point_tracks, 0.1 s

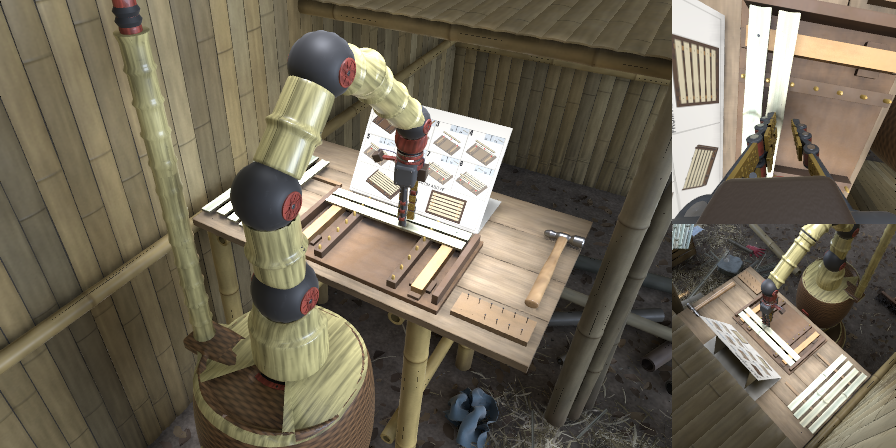R 180 -22 1406, 1 77 64, -36 60 -71, 24. Base. Camera 1713, -2 -80 -61
0: (406.8, 176.9, 1.329)
1: (405.7, 209.7, 1.422)
2: (401.2, 219.5, 1.390)
base: (0.000, 0.000, 0.000)

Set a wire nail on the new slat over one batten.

0: (417.5, 185.1, 1.301)
1: (413.8, 218.4, 1.391)
2: (412.7, 226.2, 1.368)
